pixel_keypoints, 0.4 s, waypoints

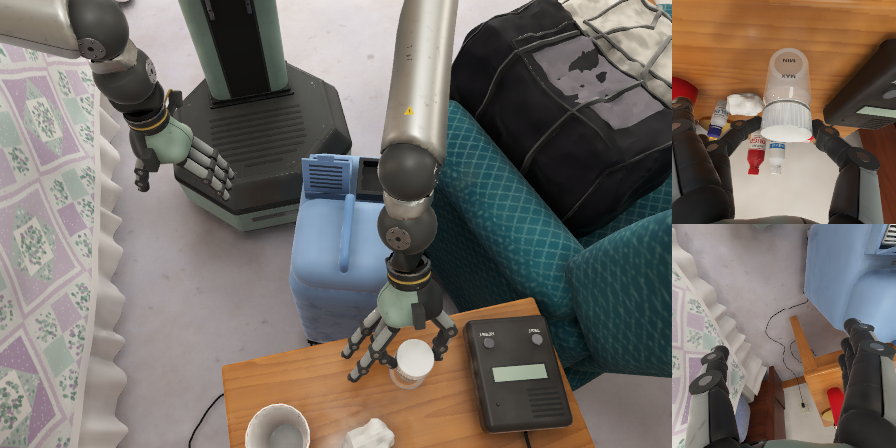R -259 -68 845, 8 55 83, 100 0 -10, 126, tips 0 -75 145, 23 74 147, 0 74 147, -23 74 147. L 117 202 756, 11 86 50, 99 -16 6, 51, tips 0 38 145, 23 -98 133, 0 -31 146, -23 -94 136. Camera 879, -2 -44 -90

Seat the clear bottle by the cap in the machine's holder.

R322366500 L574590460594682462558691464t500485497i500510507m500521494r500505503
